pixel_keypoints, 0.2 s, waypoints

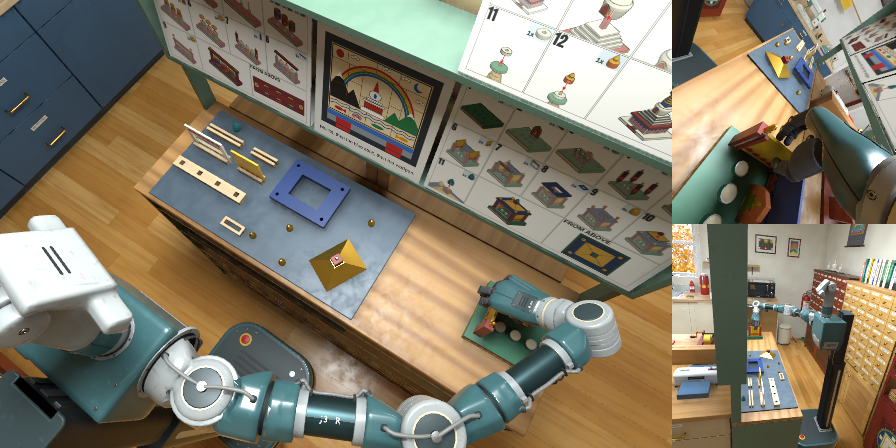R 344 174 903, 10 20 98, -86 -47 18, 26, tips 15 26 125, 24 67 126, 6 67 126, -10 41 64, -21 39 59. Base. Camera 1027, -5 -39 -92

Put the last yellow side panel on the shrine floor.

R678617490t500500500i500500500m500500500r500500500l500500500 B500500500
